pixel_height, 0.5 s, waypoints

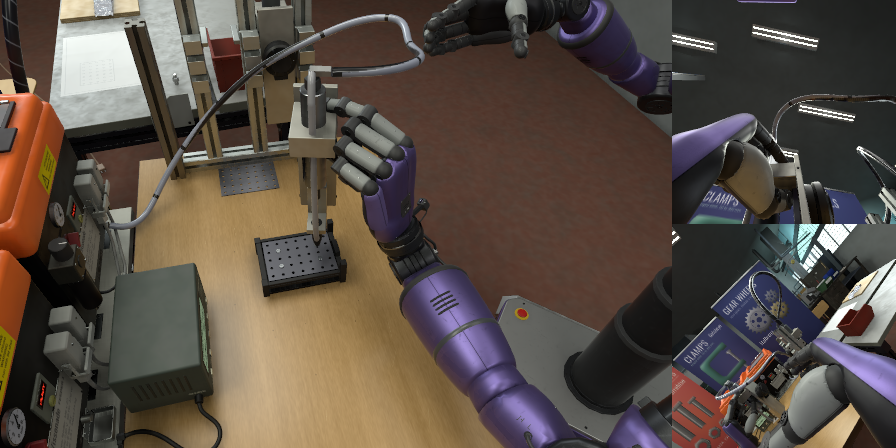R 326 471 989, -45 9 -89, -89 0 45, 168, tips 26 -18 216, 37 182 218, 7 183 219, -22 184 213, -49 181 180. L 4 480 687, -78 -38 49, -27 92 29, 25, tips 9 -42 217, 28 -108 216, 11 -79 110, -18 -75 97, -39 -74 88. Camera 863, 3 74 67, 100 -3 0

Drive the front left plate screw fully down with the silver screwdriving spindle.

R476037394500500500500t500500500m500500500r500500500 L331122387501504503483t519461491i502516495m500500500r499499501l501500500
